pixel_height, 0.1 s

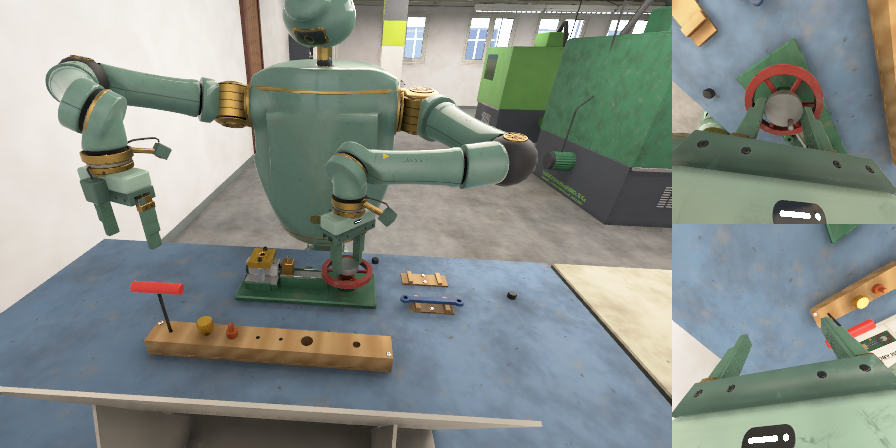R -356 293 507, 0 100 0, 92 0 -40, 98. L 31 394 579, 1 100 0, -74 0 -67, 49. Base. Camera 473, 1 46 89, 100 -2 0

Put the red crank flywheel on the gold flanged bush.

R131233180 L346263075499500501491 B500500500
